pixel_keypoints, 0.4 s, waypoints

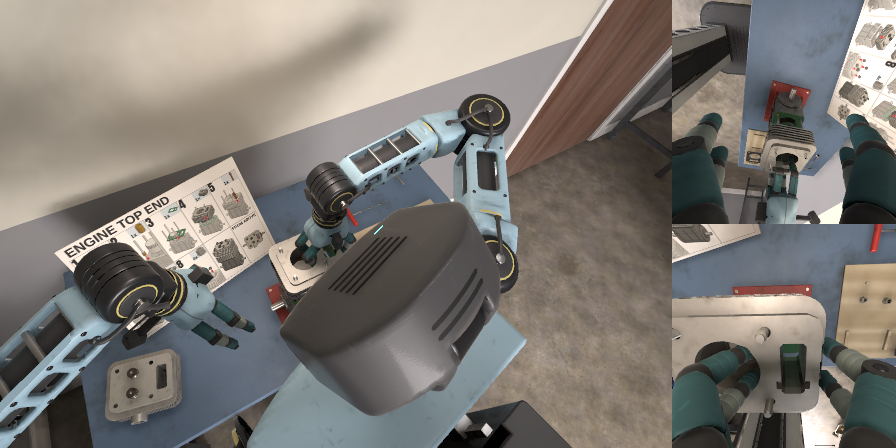R -27 59 780, -8 54 84, 88 -36 32, 54, tips 17 -31 130, 19 39 131, -19 40 131, -19 -32 131. L -200 138 592, 17 34 93, -69 -63 35, 112, tips 19 67 131, 19 -66 131, -19 -66 131, -19 66 131. Base. Camera 923, 6 -54 -84

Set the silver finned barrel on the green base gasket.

R490501522475551521499536515t503540482i494438461m494437461r495559457 L339605499360583498403663501t500500500i500500500m500500500r500500500 B500500500
